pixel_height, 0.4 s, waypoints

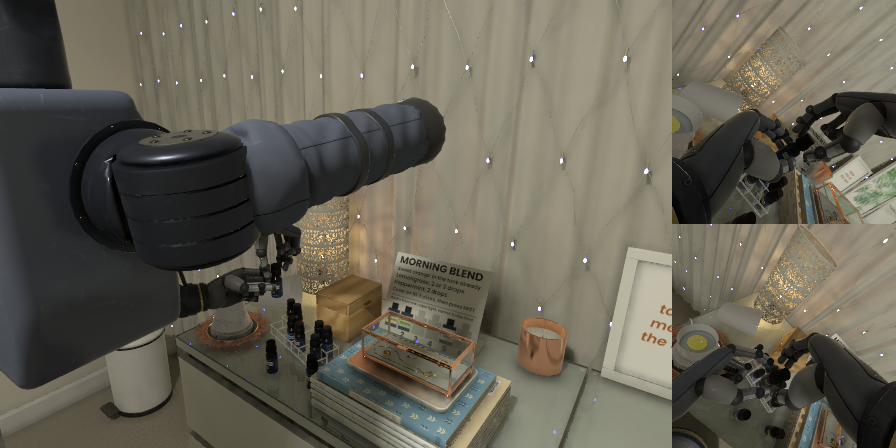R -129 337 810, 1 100 0, 45 -1 89, 36, tips 15 21 124, 23 73 125, 6 72 125, -10 40 66, -22 40 59. L -137 374 812, 99 2 -16, -16 1 -99, 18, tips 15 -30 124, 24 -63 126, 6 -63 125, -10 -43 56, -22 -42 51. Base. Camera 545, 0 28 96, 100 1 0

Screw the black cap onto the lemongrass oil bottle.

R274267208499409501501t500500500i500500500m500500500r500500500l501499501 L272283171500500500485t503475491i498512496m500511496r500500500l501501501 B500500500
